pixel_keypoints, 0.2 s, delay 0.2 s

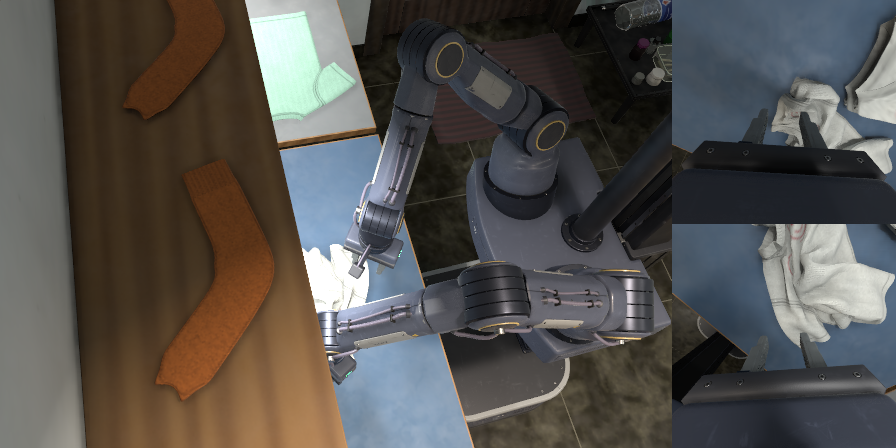R 69 85 1455, -7 44 90, -92 -37 11, 45. L -21 290 1375, -6 44 90, -70 -66 28, 45. Base. Camera 1450, 7 -44 -90

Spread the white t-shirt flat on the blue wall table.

R534553512542593511514577510 L492688516482693516499731513 B500500500
